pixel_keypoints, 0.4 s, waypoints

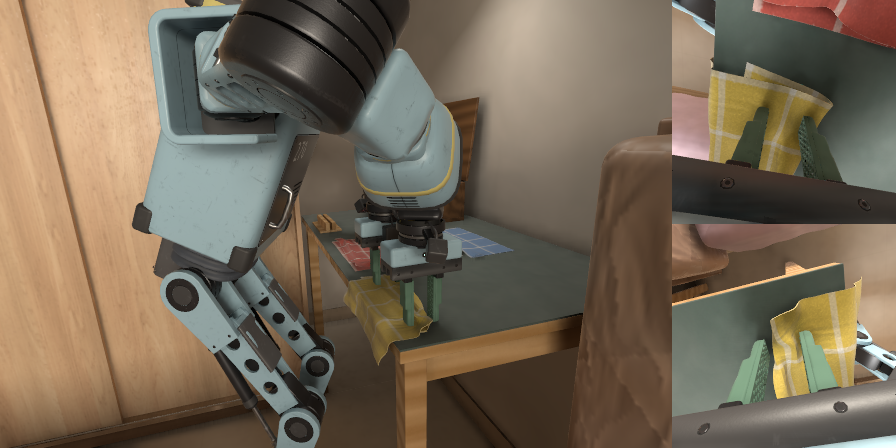R 133 141 553, 6 97 24, -97 12 -21, 31. L 101 105 707, 6 97 24, 97 -11 21, 31. Base. Camera 1073, -6 -97 -24

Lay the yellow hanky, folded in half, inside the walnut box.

R584523501597630499570637501 L548491501560575500538579502 B500500500
